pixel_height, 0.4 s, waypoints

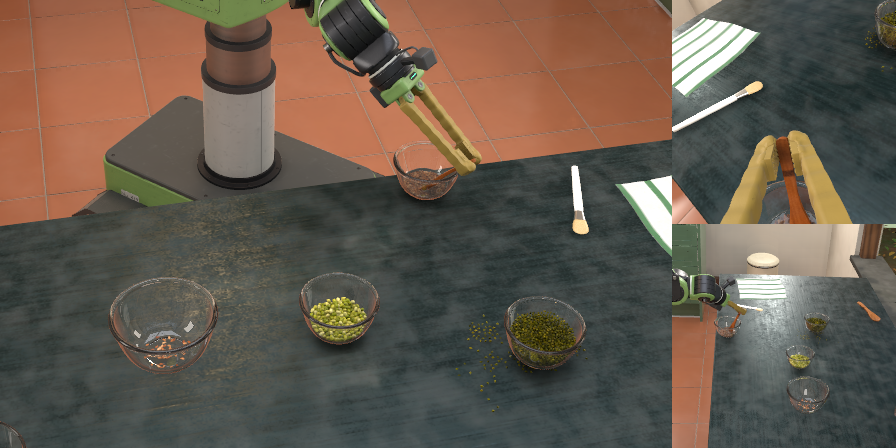R 226 986 1310, 67 65 -35, -47 1 -88, 7. Camera 1075, 2 65 76, 100 -3 0

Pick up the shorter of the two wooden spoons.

R458125143489499480499
